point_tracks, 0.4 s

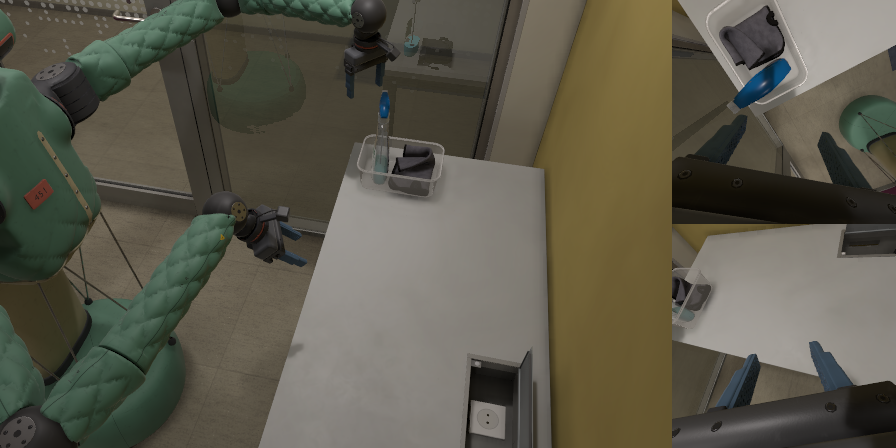R -84 54 1287, 63 35 69, 21 78 -59, 61. L 78 -368 1579, -1 68 73, -81 43 -41, 87. Camera 1220, 0 -68 -73
0: (257.0, 228.5, 1.204)
1: (293.5, 232.9, 1.311)
2: (299.7, 262.7, 1.263)
10: (365.8, 45.8, 1.491)
11: (348.0, 92.8, 1.557)
12: (379.3, 79.5, 1.601)

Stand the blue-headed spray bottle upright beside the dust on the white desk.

0: (252.0, 226.0, 1.257)
1: (292.6, 222.2, 1.352)
2: (302.0, 243.8, 1.312)
10: (375.6, 46.1, 1.485)
11: (355.3, 89.9, 1.563)
12: (390.9, 83.1, 1.584)
